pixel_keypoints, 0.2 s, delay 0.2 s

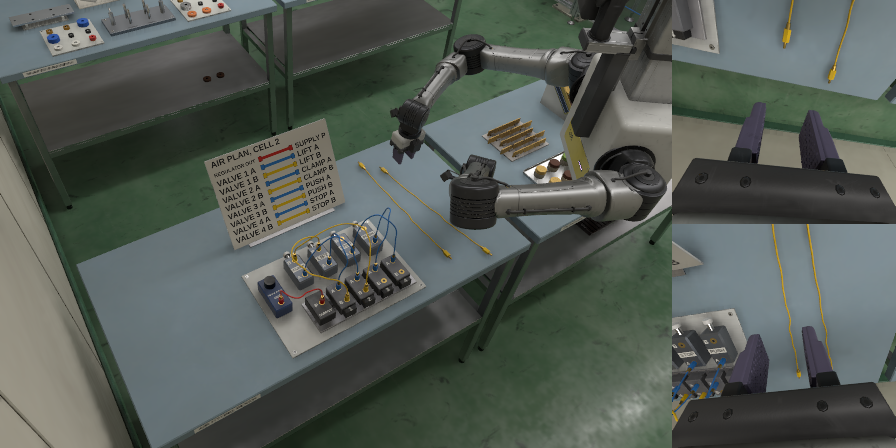R 215 -219 1798, -8 60 80, 83 -40 39, 38. L 386 -23 1638, 0 71 71, 83 -39 39, 38. Base. Camera 1422, 4 -65 -76

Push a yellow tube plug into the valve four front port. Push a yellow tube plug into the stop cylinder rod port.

R560354537542389540556381540 L625443533632488521617500521 B500500500
